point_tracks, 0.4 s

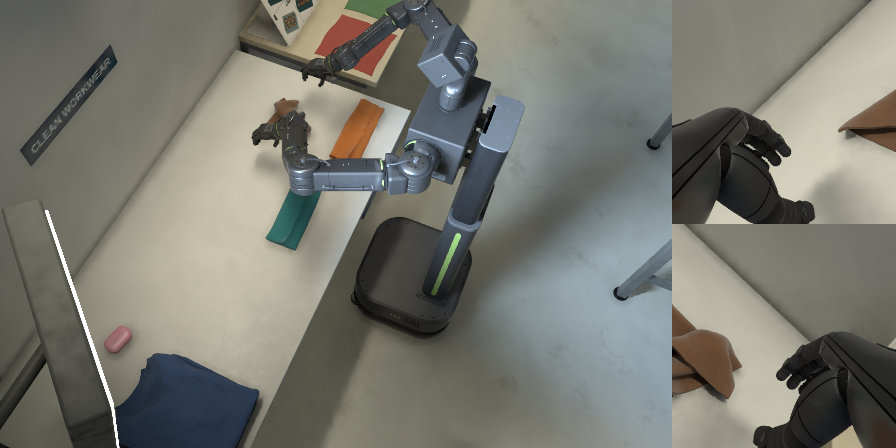R -85 -523 2248, -17 43 88, -90 -43 4, 45, tips 12 11 104, 18 68 106, 4 68 105, -10 69 102, -23 70 92. L -238 -288 2135, -12 45 88, 91 40 -8, 44, tips 13 -11 105, 18 -68 105, 3 -67 105, -11 -68 102, -23 -69 92. Base. Camera 2641, 3 -49 -87
0: (316.4, 58.2, 2.142)
1: (319.7, 83.9, 2.247)
2: (303.8, 76.5, 2.249)
3: (0.012, 0.011, 0.104)
4: (0.018, 0.068, 0.106)
5: (0.004, 0.068, 0.105)
6: (-0.010, 0.069, 0.102)
7: (-0.023, 0.070, 0.092)
10: (267.5, 119.6, 2.029)
11: (274.8, 143.9, 2.133)
12: (258.3, 136.7, 2.138)
13: (0.013, -0.011, 0.105)
14: (0.018, -0.068, 0.105)
15: (0.003, -0.067, 0.105)
16: (-0.011, -0.068, 0.102)
17: (-0.023, -0.069, 0.092)
base: (0.000, 0.000, 0.000)

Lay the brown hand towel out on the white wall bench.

0: (315.3, 60.5, 2.148)
1: (317.9, 85.8, 2.254)
2: (302.0, 78.1, 2.255)
3: (0.012, 0.010, 0.104)
5: (0.003, 0.068, 0.105)
10: (266.9, 118.2, 2.040)
11: (274.2, 142.4, 2.143)
12: (257.8, 135.3, 2.148)
13: (0.013, -0.011, 0.104)
14: (0.017, -0.067, 0.105)
15: (0.004, -0.068, 0.105)
16: (-0.010, -0.067, 0.102)
17: (-0.023, -0.069, 0.091)
